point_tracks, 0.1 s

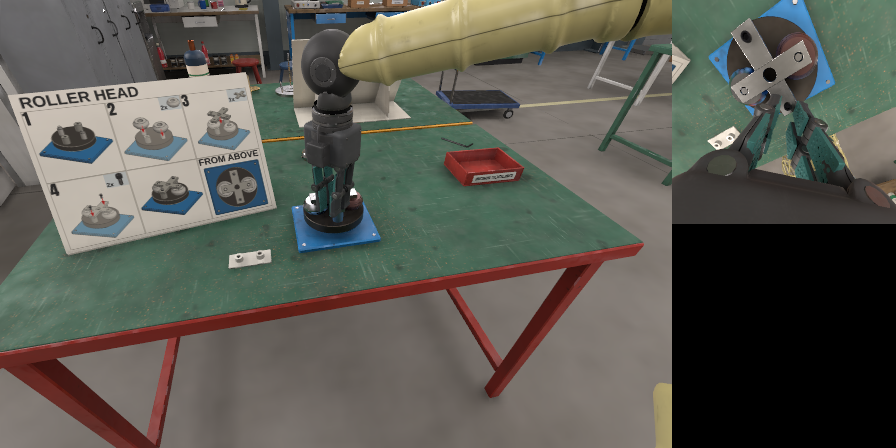R -6 -44 586, 0 77 63, 82 36 -44, 19. Camera 1264, 0 -77 -64
0: (331.6, 138.8, 0.510)
1: (323.7, 195.9, 0.595)
2: (340.6, 202.7, 0.578)

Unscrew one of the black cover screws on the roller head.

0: (328.9, 137.2, 0.513)
1: (325.0, 192.5, 0.602)
2: (334.3, 203.0, 0.576)
